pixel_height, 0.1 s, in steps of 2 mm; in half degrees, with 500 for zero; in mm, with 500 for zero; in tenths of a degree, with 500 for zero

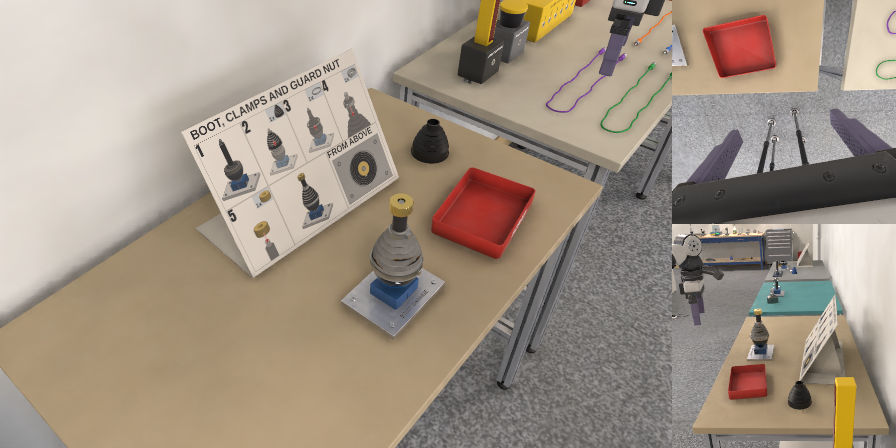R 466 476 906, 0 100 0, 49 0 87, 110. Base. Camera 1674, -1 69 72, 100 2 0

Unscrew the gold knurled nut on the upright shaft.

R613051599 B534530562
